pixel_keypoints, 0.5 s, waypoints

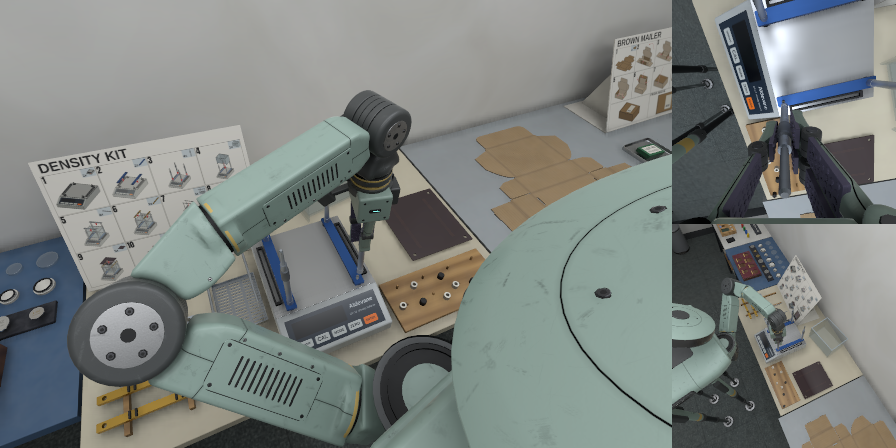R 51 27 648, -1 65 76, -17 -75 64, 14. Base. Camera 1542, 1 -65 -76

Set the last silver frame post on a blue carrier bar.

R529456506525531512522518498 B499500499
